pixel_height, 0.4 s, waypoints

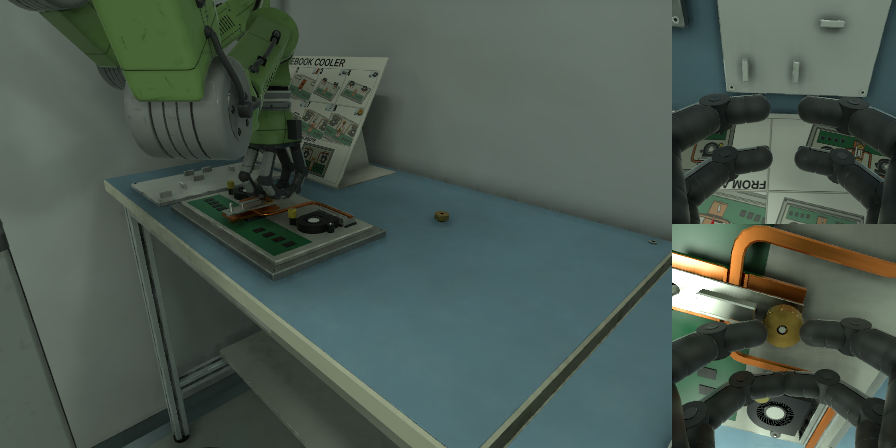R -105 245 698, -1 99 -10, 55 9 83, 18, tips 18 -17 131, 18 17 130, -18 5 129, -18 -5 129. L -185 178 1027, 0 100 0, -66 0 75, 15, tips 18 15 130, 18 -16 131, -18 -15 130, -18 15 130. Base. Camera 283, 0 39 92, 100 1 0

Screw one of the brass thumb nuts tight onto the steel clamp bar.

R275199036499506500503t500498500i500502500m500501500r500499500 L258125106500500500501t500500500i500500500m500499500r500500500 B500500500
